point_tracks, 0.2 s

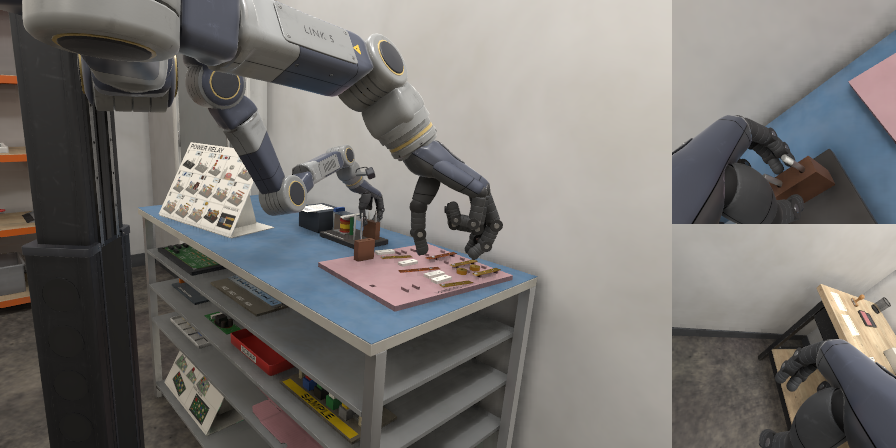R 145 28 602, -3 97 25, 100 3 0, 49, tips 15 14 125, 24 79 126, 6 78 125, -10 40 66, -21 40 60. L 109 -12 1478, 0 97 26, -77 16 -62, 29, tips 14 -25 124, 24 -69 125, 6 -69 125, -10 -41 62, -22 -39 56. Base. Camera 428, 4 -97 -25
0: (456.0, 151.0, 0.572)
1: (420.4, 243.6, 0.602)
2: (473.8, 245.3, 0.602)
3: (0.015, 0.014, 0.125)
4: (0.024, 0.079, 0.126)
5: (0.006, 0.078, 0.125)
6: (-0.010, 0.040, 0.066)
7: (-0.021, 0.040, 0.060)
10: (370.1, 181.9, 1.447)
11: (363.8, 220.6, 1.463)
12: (375.0, 218.1, 1.493)
13: (0.014, -0.025, 0.124)
14: (0.024, -0.069, 0.125)
15: (0.006, -0.069, 0.125)
16: (-0.010, -0.041, 0.062)
17: (-0.022, -0.039, 0.056)
base: (0.000, 0.000, 0.000)

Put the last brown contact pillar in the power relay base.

0: (455.9, 150.9, 0.572)
1: (420.2, 243.5, 0.601)
2: (473.7, 245.3, 0.602)
3: (0.015, 0.014, 0.124)
7: (-0.022, 0.040, 0.059)
10: (371.7, 172.9, 1.437)
11: (364.9, 211.9, 1.454)
12: (377.0, 209.7, 1.482)
15: (0.006, -0.068, 0.125)
16: (-0.010, -0.040, 0.066)
17: (-0.021, -0.039, 0.057)
